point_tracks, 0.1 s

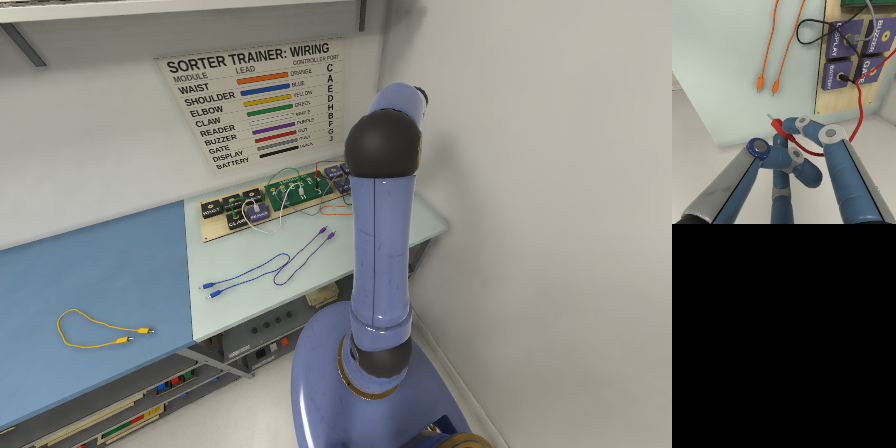R 182 -174 752, 3 42 91, 15 -90 41, 16, tips 0 28 100, 10 1 144, -11 1 144. Base. Camera 654, 0 -64 -77
0: (397.4, 144.9, 0.643)
1: (389.0, 175.5, 0.744)
2: (389.6, 166.8, 0.759)
3: (0.000, 0.028, 0.100)
4: (0.010, 0.001, 0.144)
5: (-0.011, 0.001, 0.144)
base: (0.000, 0.000, 0.000)

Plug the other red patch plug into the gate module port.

0: (401.4, 141.1, 0.668)
1: (393.0, 164.9, 0.781)
2: (393.4, 159.4, 0.786)
4: (-0.004, -0.002, 0.137)
5: (0.003, -0.002, 0.137)
